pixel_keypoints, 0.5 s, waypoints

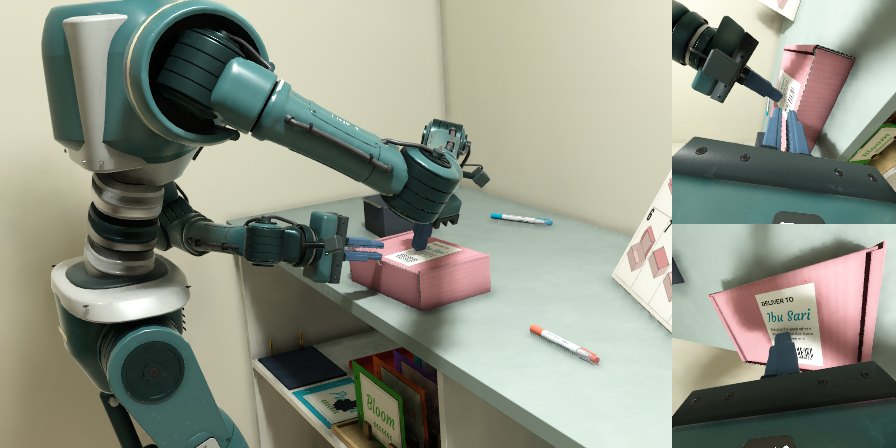R 146 32 1633, -14 80 59, 49 57 -66, 0. L 65 44 1584, 85 6 52, -14 98 12, 8. Base. Camera 1338, -8 -96 -25

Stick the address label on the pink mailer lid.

R578450491 L476532500536551500538523500 B500500500
